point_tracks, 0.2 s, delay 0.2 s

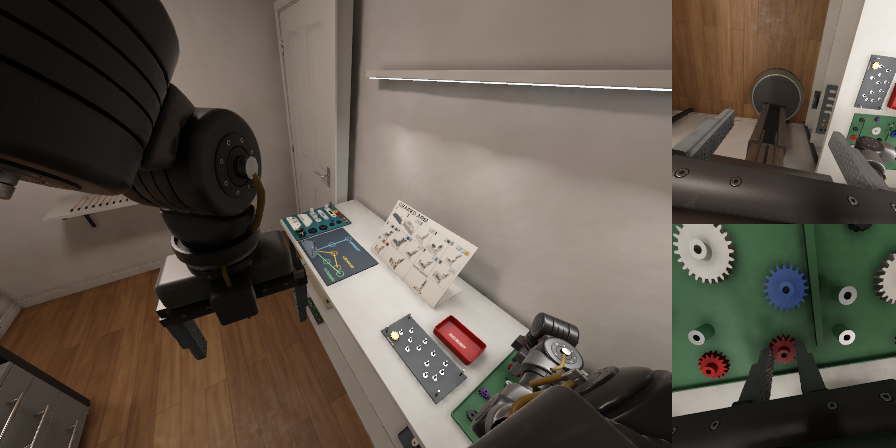R 570 452 705, 0 82 57, -84 31 -45, 26. L -102 128 278, 0 83 56, 92 -22 32, 110. Base. Head -23 34. Camera 799, 0 -82 -57
0: (535.6, 347.3, 0.637)
1: (519.7, 362.5, 0.715)
2: (512.7, 371.2, 0.695)
10: (225.9, 253.3, 0.210)
11: (303.1, 307.8, 0.299)
12: (193.7, 346.5, 0.257)
base: (0.000, 0.000, 0.000)
head: (-0.399, 0.601)

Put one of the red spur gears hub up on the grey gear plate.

0: (535.6, 347.3, 0.637)
1: (517.8, 364.8, 0.710)
2: (514.7, 368.7, 0.701)
